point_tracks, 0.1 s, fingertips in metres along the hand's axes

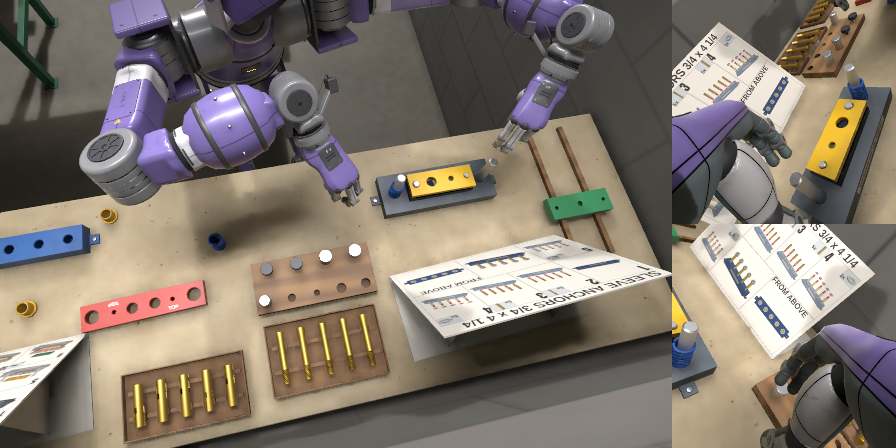R 5 -77 810, -4 31 95, 66 72 -21, 45, tips 15 17 124, 24 77 125, 6 77 125, -10 40 66. L 363 -196 853, -5 31 95, 44 -85 29, 54, tips 15 -12 124, 24 -82 125, 6 -82 125, -10 -40 66. Base. Camera 920, 4 -31 -95
0: (340.4, 156.7, 0.696)
1: (326.8, 173.5, 0.817)
2: (348.2, 196.0, 0.803)
3 thumb: (0.015, 0.017, 0.124)
4 index: (0.024, 0.077, 0.125)
5 middle: (0.006, 0.077, 0.125)
6 ring: (-0.010, 0.040, 0.066)
10: (535.4, 96.3, 0.739)
11: (511.4, 117.0, 0.864)
12: (500.5, 144.4, 0.842)
13 thumb: (0.015, -0.012, 0.124)
14 index: (0.024, -0.082, 0.125)
15 middle: (0.006, -0.082, 0.125)
16 ring: (-0.010, -0.040, 0.066)
base: (0.000, 0.000, 0.000)

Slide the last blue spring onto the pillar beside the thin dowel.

0: (314.3, 162.8, 0.689)
1: (304.2, 177.7, 0.810)
2: (325.1, 202.4, 0.795)
3 thumb: (0.015, 0.015, 0.124)
5 middle: (0.006, 0.078, 0.125)
10: (535.1, 96.7, 0.739)
11: (511.3, 117.2, 0.864)
12: (500.2, 144.8, 0.842)
14 index: (0.024, -0.081, 0.125)
